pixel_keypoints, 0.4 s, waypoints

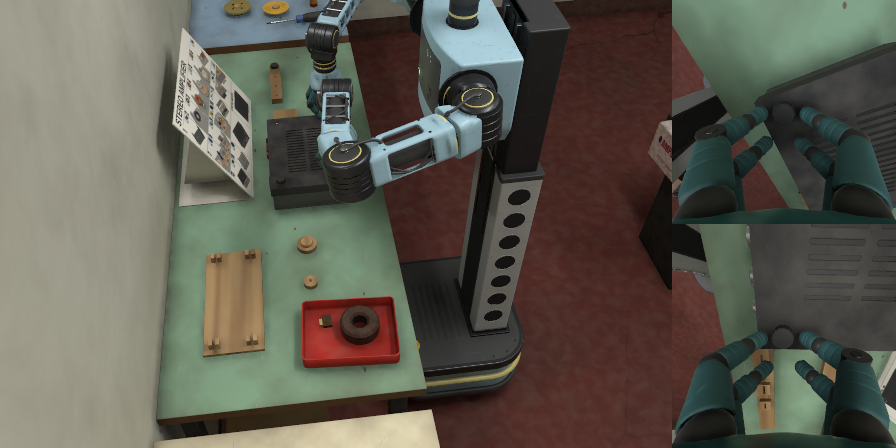R -23 -311 1823, 4 68 73, -99 13 -6, 32, tips 18 -24 131, 19 24 131, -19 20 130, -19 -20 130. L 10 -140 1658, 4 69 73, -96 -17 21, 32, tips 19 24 131, 19 -25 131, -19 -20 131, -19 20 130. Base. Camera 2030, -4 -68 -73

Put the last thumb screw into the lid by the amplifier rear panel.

R485256499496312498480313501t500501500i500500500m500503501r500497501 L497345490490403488508405492t500500500i500500500m500497501r500504500 B500500500
